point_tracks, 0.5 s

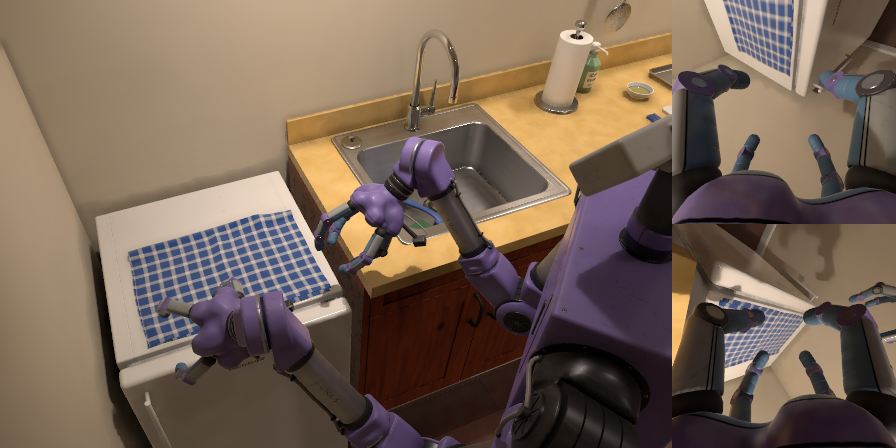R 7 62 1205, -63 71 32, -74 -41 -53, 79, tips 0 -50 179, 50 0 179, 0 50 179, -49 0 179. L -253 200 1042, -56 20 80, 75 52 40, 130, tips 0 75 179, 74 0 178, 0 -74 178, -74 0 179. Camera 1935, 0 -72 -70
0: (374.3, 212.0, 1.166)
1: (354.9, 260.3, 1.231)
2: (321.2, 242.7, 1.178)
3: (0.000, -0.050, 0.179)
4: (0.050, 0.000, 0.179)
5: (0.000, 0.050, 0.179)
6: (-0.049, 0.000, 0.179)
10: (225.8, 326.5, 0.945)
11: (233.1, 346.8, 1.072)
12: (165.3, 311.2, 1.012)
13: (0.000, 0.075, 0.179)
14: (0.074, 0.000, 0.178)
15: (0.000, -0.074, 0.178)
16: (-0.074, 0.000, 0.179)

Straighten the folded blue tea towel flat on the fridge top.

done
